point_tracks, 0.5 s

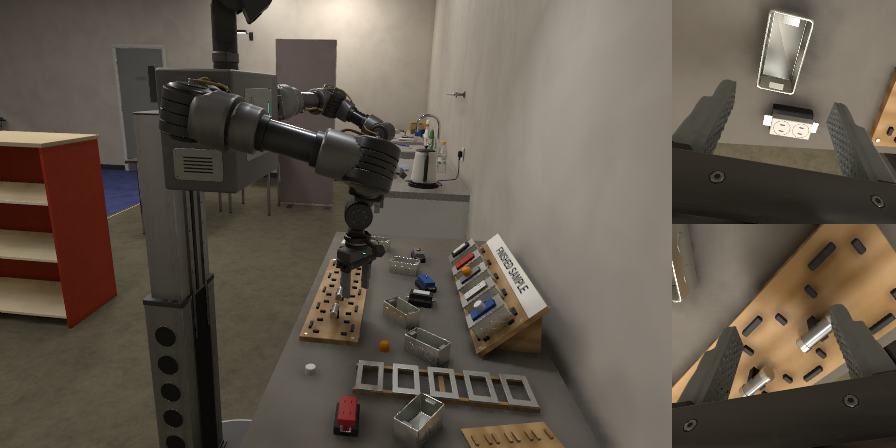R 53 172 1203, -2 96 29, -66 21 -73, 70. L 168 -65 1766, -3 96 29, -28 27 -92, 73. Base. Camera 619, 2 -96 -29
0: (356.3, 245.0, 1.169)
1: (365.1, 282.4, 1.236)
2: (344.1, 292.9, 1.171)
10: (379.7, 176.1, 1.731)
11: (375.6, 209.3, 1.723)
12: (380.1, 203.7, 1.808)
base: (0.000, 0.000, 0.000)

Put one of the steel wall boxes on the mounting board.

0: (349.7, 247.7, 1.043)
1: (356.5, 288.2, 1.116)
2: (339.3, 302.5, 1.040)
10: (378.2, 198.7, 1.756)
11: (374.4, 231.5, 1.748)
12: (378.9, 225.0, 1.833)
